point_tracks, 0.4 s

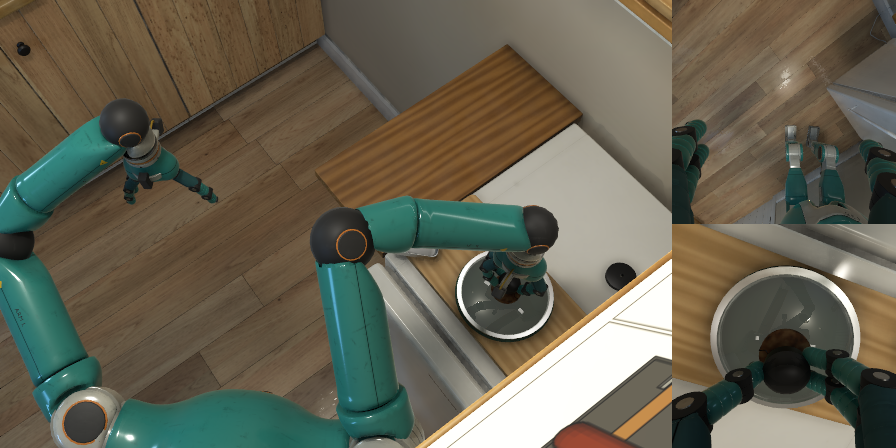R 318 107 1256, 8 42 91, -83 -47 29, 30, tips 0 -23 145, 12 23 146, -12 24 146. L -298 -52 1244, 8 42 90, 99 5 -11, 126, tips 0 75 145, 12 -74 147, -12 -74 147. Base. Camera 2141, -8 -42 -90
0: (520.3, 257.0, 1.148)
1: (521.8, 288.4, 1.249)
2: (497.1, 274.9, 1.264)
3: (0.000, -0.023, 0.145)
4: (0.012, 0.023, 0.146)
5: (-0.012, 0.024, 0.146)
10: (148.3, 160.5, 1.136)
11: (209.3, 196.0, 1.236)
12: (131.0, 192.1, 1.253)
13: (0.000, 0.075, 0.145)
14: (0.012, -0.074, 0.147)
15: (-0.012, -0.074, 0.147)
base: (0.000, 0.000, 0.000)

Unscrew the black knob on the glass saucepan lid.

0: (520.9, 255.4, 1.145)
1: (524.6, 288.0, 1.245)
2: (495.9, 272.7, 1.262)
3: (0.000, -0.028, 0.144)
4: (0.012, 0.028, 0.146)
5: (-0.012, 0.028, 0.146)
10: (148.5, 160.1, 1.136)
11: (209.4, 195.7, 1.236)
12: (131.2, 191.8, 1.253)
